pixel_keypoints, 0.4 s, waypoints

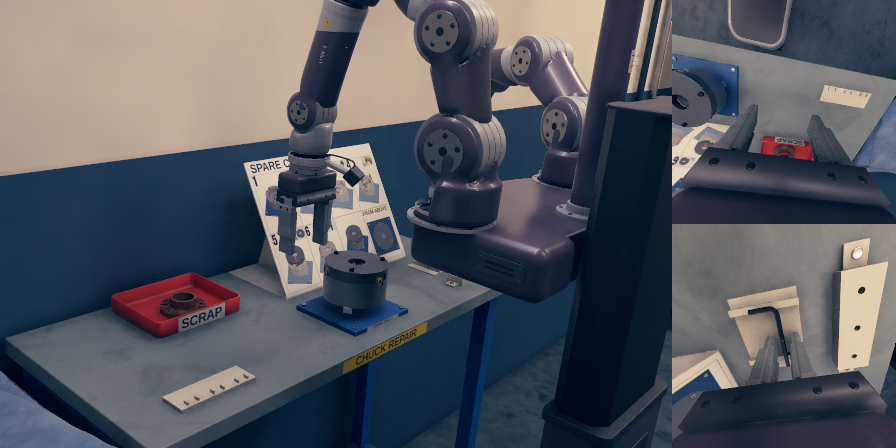R 243 95 1740, -7 95 30, 74 25 -62, 21. L -55 30 1219, -7 95 30, -67 18 -73, 70. Base. Camera 616, 7 -95 -30

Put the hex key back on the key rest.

R603484499591551499605558499 L471423499448533500485517499 B501500500
